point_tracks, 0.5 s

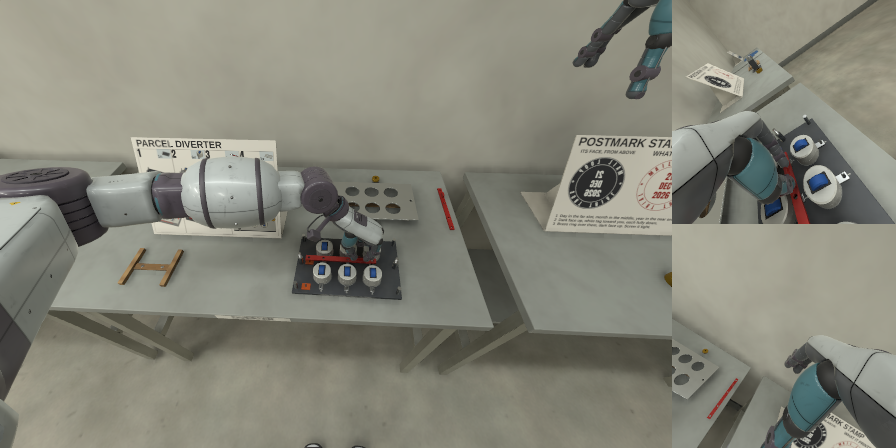R 492 -276 455, 0 64 77, 4 -77 64, 119, tips 21 -14 152, 30 130 154, 6 130 155. L 70 88 711, -1 64 77, -100 -4 2, 5, tips 22 -40 153, 24 -75 155, 9 -56 78. Base. Head 3 50. Camera 662, 0 -64 -77
0: (678.5, -22.8, 0.363)
1: (636.7, 86.0, 0.410)
2: (586.1, 56.3, 0.499)
3: (0.021, -0.014, 0.152)
4: (0.030, 0.130, 0.154)
5: (0.006, 0.130, 0.155)
10: (364.0, 227.6, 0.619)
11: (355.4, 254.3, 0.711)
12: (364.3, 254.6, 0.710)
13: (0.022, -0.040, 0.153)
14: (0.024, -0.075, 0.155)
15: (0.009, -0.056, 0.078)
base: (0.000, 0.000, 0.000)
head: (0.045, 0.873)

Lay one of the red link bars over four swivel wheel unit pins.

0: (678.3, -22.8, 0.363)
1: (636.6, 86.0, 0.411)
2: (586.0, 56.4, 0.499)
10: (363.7, 230.2, 0.627)
11: (356.1, 256.3, 0.719)
12: (363.1, 256.6, 0.719)
13: (0.024, -0.051, 0.150)
14: (0.026, -0.064, 0.152)
